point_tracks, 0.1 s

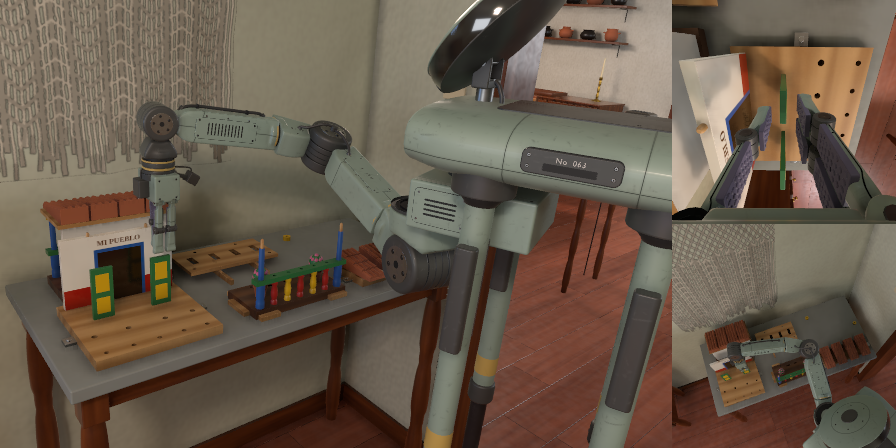R -361 34 1187, -8 94 32, 64 30 -71, 26. Base. Camera 590, 7 -94 -33
0: (157.9, 183.2, 1.148)
1: (154.5, 236.1, 1.204)
2: (163.9, 243.1, 1.171)
base: (0.000, 0.000, 0.000)

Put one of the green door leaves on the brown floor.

0: (158.1, 188.9, 1.153)
1: (154.7, 241.3, 1.208)
2: (164.0, 248.5, 1.176)
